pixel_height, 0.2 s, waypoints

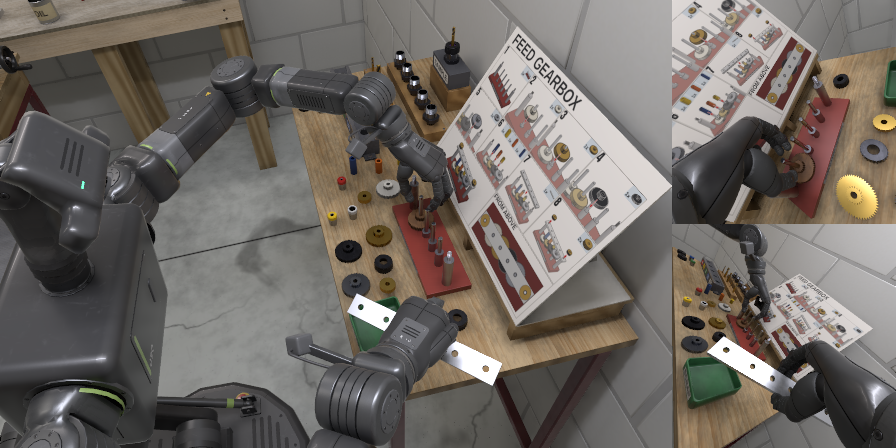R 54 643 352, 20 93 31, 51 -37 77, 26, tips 15 26 124, 23 67 125, 7 67 125, -10 43 56, -22 42 51. L 93 698 672, 0 100 0, -89 0 45, 30, tips 15 -24 124, 24 -69 126, 7 -69 126, -10 -40 66, -22 -39 59. Base. Camera 782, -8 74 66, 99 10 0

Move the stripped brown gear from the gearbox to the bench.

R419335138500500500485t502524492i499486496m500489496r500500500l500500500 L420201077500500500501t500500500i500500500m500500500r500500500l500500499 B500500500
